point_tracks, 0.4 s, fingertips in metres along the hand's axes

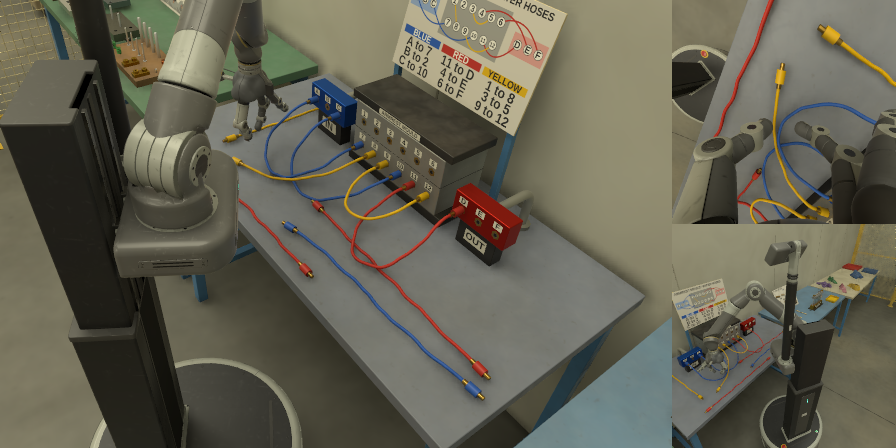R -228 -264 1599, -5 74 67, 44 -59 68, 29, tips 0 -27 176, 30 123 159, 0 25 178, -30 122 159. Base. Camera 1026, 5 -74 -67
0: (250.1, 88.3, 1.518)
1: (247.4, 131.5, 1.583)
2: (256.9, 123.0, 1.616)
3 thumb: (0.000, -0.027, 0.176)
4 index: (0.030, 0.123, 0.159)
5 middle: (0.000, 0.025, 0.178)
6 ring: (-0.030, 0.122, 0.159)
base: (0.000, 0.000, 0.000)

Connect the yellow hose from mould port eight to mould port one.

0: (239.4, 107.9, 1.563)
1: (234.8, 148.4, 1.628)
2: (246.3, 140.8, 1.660)
4 index: (0.030, 0.125, 0.157)
6 ring: (-0.030, 0.126, 0.156)
